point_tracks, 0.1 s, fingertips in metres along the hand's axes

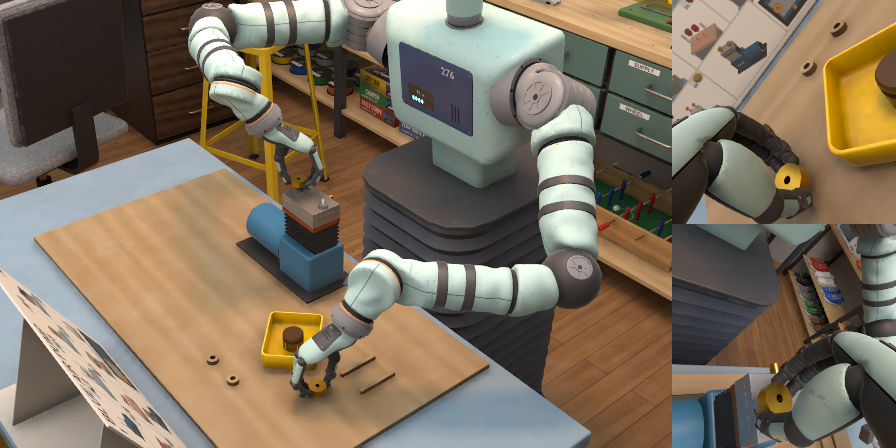R -67 -77 1495, -1 83 56, 99 8 -9, 23, tips 12 23 104, 18 59 105, 3 58 105. L -31 247 1327, -1 83 55, 88 -25 40, 20, tips 12 -22 104, 18 -54 105, 4 -56 105. Base. Camera 1767, 1 -83 -55
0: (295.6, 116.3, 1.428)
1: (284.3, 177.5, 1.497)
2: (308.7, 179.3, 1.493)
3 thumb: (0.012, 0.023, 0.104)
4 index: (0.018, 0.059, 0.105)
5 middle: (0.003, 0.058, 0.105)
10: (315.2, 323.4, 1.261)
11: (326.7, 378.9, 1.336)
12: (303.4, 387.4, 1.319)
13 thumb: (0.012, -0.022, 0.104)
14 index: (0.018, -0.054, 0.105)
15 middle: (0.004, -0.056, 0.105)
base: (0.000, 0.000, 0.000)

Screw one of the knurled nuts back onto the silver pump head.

0: (295.4, 116.3, 1.429)
1: (290.2, 175.9, 1.502)
2: (302.8, 180.6, 1.490)
3 thumb: (0.014, 0.035, 0.101)
4 index: (0.018, 0.051, 0.103)
5 middle: (0.003, 0.054, 0.104)
10: (315.0, 322.6, 1.262)
11: (322.4, 379.7, 1.333)
12: (307.6, 385.1, 1.323)
13 thumb: (0.014, -0.037, 0.100)
14 index: (0.017, -0.047, 0.103)
15 middle: (0.004, -0.049, 0.102)
